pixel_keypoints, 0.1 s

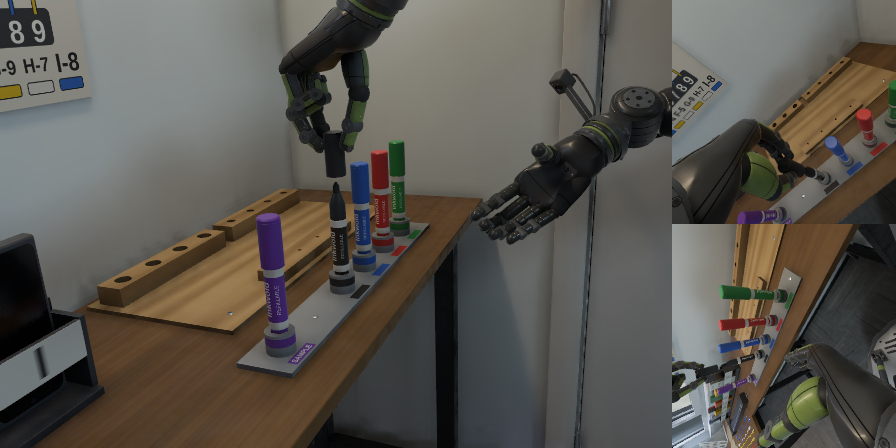R 212 -47 765, -68 19 -71, -44 67 60, 96, tips 15 -12 123, 21 106 124, 4 106 125, -13 107 122, -28 104 102. L -3 -93 680, 7 95 30, 84 10 -53, 14, tips 15 -31 124, 24 -60 125, 6 -60 125, -10 -43 56, -22 -42 51. Camera 1045, -6 -95 -30

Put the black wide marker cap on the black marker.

R712422500t500500500 L488202502505374507489373497t501483495i499507498m500509496r500500500l501501501
